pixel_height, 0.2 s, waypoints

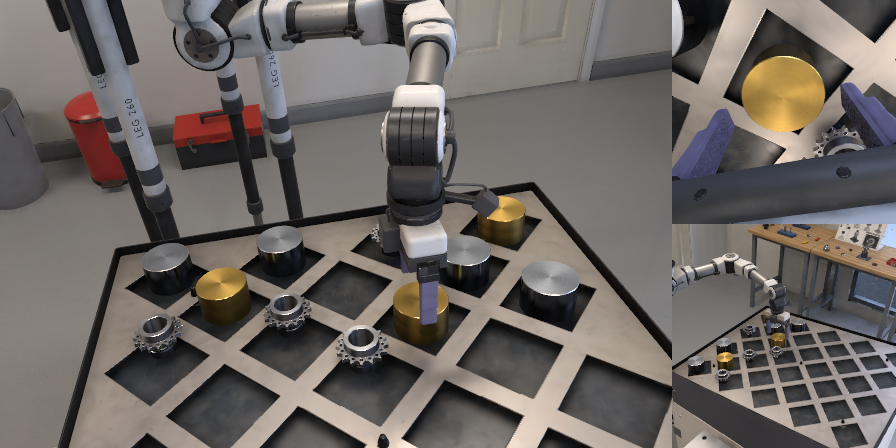R 62 595 550, 1 99 -12, 15 -12 -98, 96. Base. Camera 676, -5 65 76, 100 8 0

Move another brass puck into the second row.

R421300061500500500500 B500500500
